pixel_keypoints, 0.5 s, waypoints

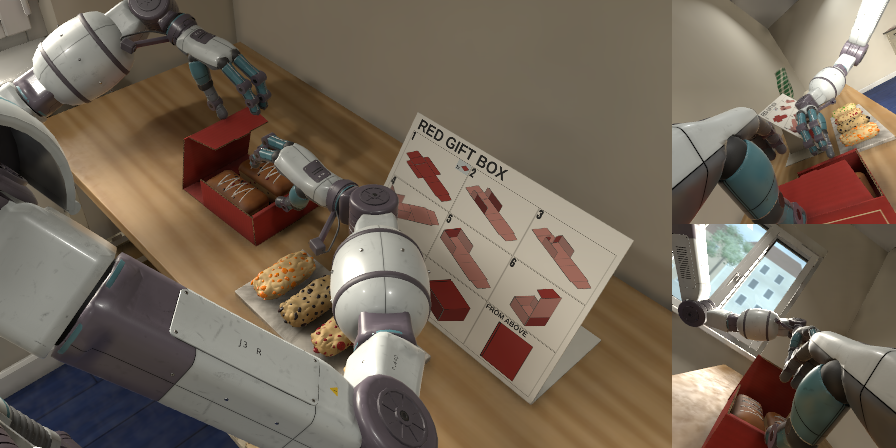R -122 -82 1284, -52 9 85, -45 -88 -18, 65, tips 21 13 153, 30 99 154, 6 99 154. L -189 -227 1329, 39 82 43, -75 1 66, 81, tips 23 -7 154, 30 -108 155, 6 -109 154. Base. Camera 938, 0 -73 -68

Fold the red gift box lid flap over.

R461421509447482512414387504t502470497i500522500m500521500 L377247500389337500424327497t498501499i500500500m500500500 B500500500
